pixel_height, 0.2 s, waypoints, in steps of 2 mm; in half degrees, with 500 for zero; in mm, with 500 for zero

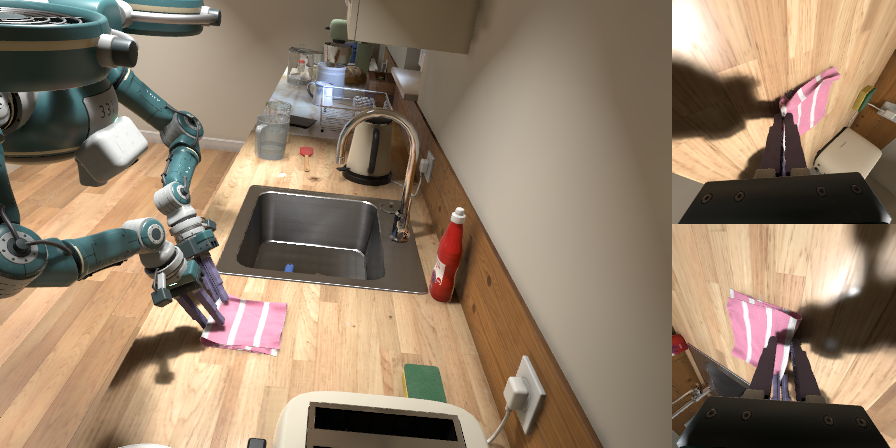R -169 638 803, 48 86 17, -87 48 1, 20. L -169 639 884, 53 74 -41, 81 -59 -1, 3. Camera 1576, 5 45 89, 99 -11 0

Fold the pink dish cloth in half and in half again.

R211320469501499504504 L220296469500500500497
